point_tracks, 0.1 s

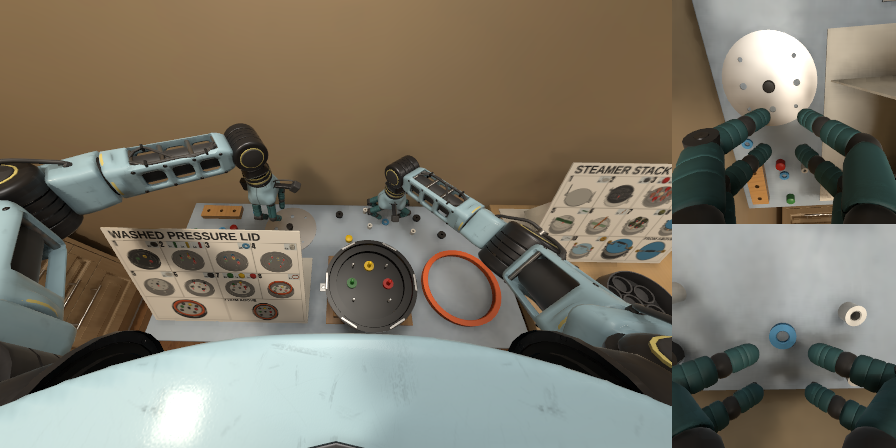R 172 -31 776, 0 47 88, -100 -3 2, 34, tips 19 -25 110, 19 25 110, -19 25 110, -19 -25 109. L -173 -37 621, 0 49 87, -10 86 -49, 22, tips 19 19 131, 19 -19 131, -19 -19 131, -19 18 131. Base. Head 0 60. Camera 679, 0 -49 -87
0: (392.4, 193.6, 0.670)
1: (392.5, 214.2, 0.776)
2: (376.8, 213.8, 0.777)
3: (0.019, -0.025, 0.110)
4: (0.019, 0.025, 0.110)
5: (-0.019, 0.025, 0.110)
6: (-0.019, -0.025, 0.109)
10: (260.2, 181.2, 0.517)
11: (270.8, 216.1, 0.611)
12: (274.4, 203.3, 0.632)
13: (0.019, 0.019, 0.131)
14: (0.019, -0.019, 0.131)
15: (-0.019, -0.019, 0.131)
16: (-0.019, 0.018, 0.131)
base: (0.000, 0.000, 0.000)
head: (-0.001, 1.052)

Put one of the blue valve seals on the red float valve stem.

0: (391.0, 198.4, 0.689)
1: (391.3, 217.6, 0.794)
2: (375.9, 217.2, 0.795)
3: (0.019, -0.025, 0.109)
6: (-0.019, -0.025, 0.110)
10: (260.2, 181.2, 0.517)
11: (270.8, 216.0, 0.611)
12: (274.4, 203.3, 0.632)
